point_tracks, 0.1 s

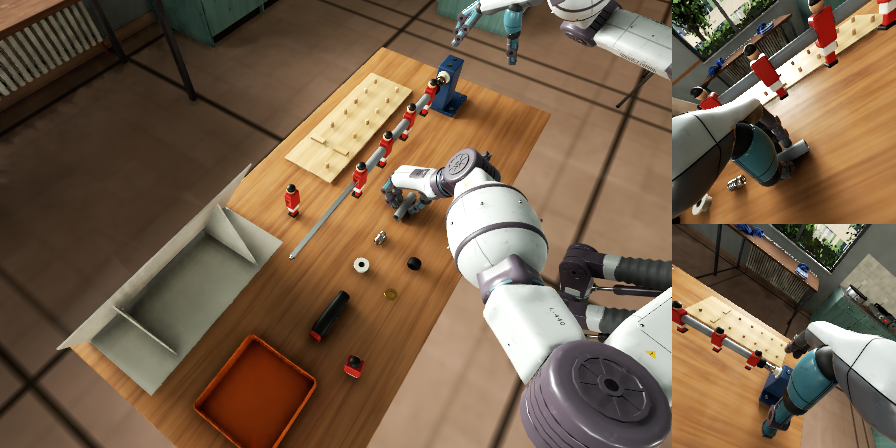R 366 -434 938, -1 54 84, -82 -48 30, 119, tips 21 -14 152, 30 130 154, 6 130 155. L 177 -52 981, -3 52 85, 82 50 -27, 22, tips 21 -36 153, 33 -78 154, 9 -78 154. Camera 1619, 1 -54 -84
0: (502.1, -3.7, 0.837)
1: (510.7, 56.9, 0.917)
2: (457.7, 37.5, 0.959)
3: (0.021, -0.014, 0.152)
4: (0.030, 0.130, 0.154)
5: (0.006, 0.130, 0.155)
10: (413.5, 173.2, 0.879)
11: (411.0, 206.7, 0.975)
12: (396.8, 198.9, 0.987)
13: (0.021, -0.036, 0.153)
14: (0.033, -0.078, 0.154)
15: (0.009, -0.078, 0.154)

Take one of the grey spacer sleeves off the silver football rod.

0: (502.0, -3.7, 0.837)
1: (510.7, 56.9, 0.917)
2: (457.6, 37.5, 0.959)
10: (415.4, 167.1, 0.860)
11: (414.8, 203.1, 0.955)
12: (396.0, 192.8, 0.970)
13: (0.021, -0.029, 0.153)
14: (0.033, -0.083, 0.154)
15: (0.009, -0.085, 0.154)
